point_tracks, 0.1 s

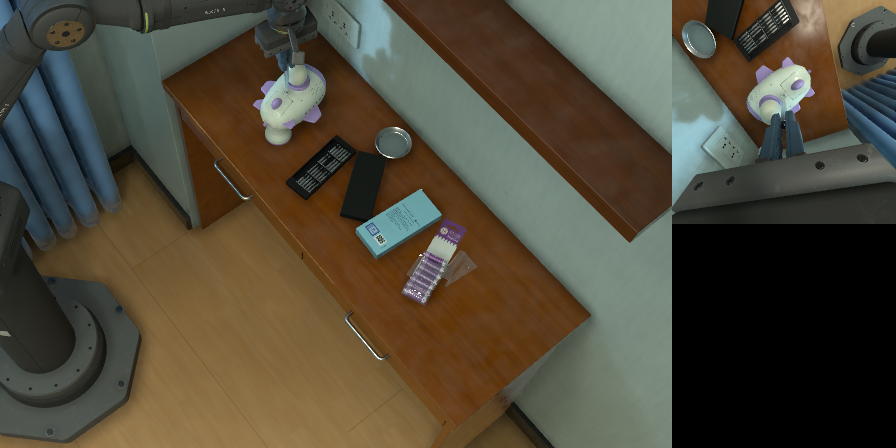R -98 -319 1804, -4 45 89, -87 42 -25, 7. Camera 1701, 4 -45 -89
0: (285.2, 22.4, 1.697)
1: (291.6, 58.9, 1.807)
2: (279.5, 64.1, 1.800)

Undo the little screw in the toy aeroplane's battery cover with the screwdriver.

0: (285.2, 23.1, 1.698)
1: (289.9, 60.0, 1.808)
2: (281.2, 64.1, 1.803)
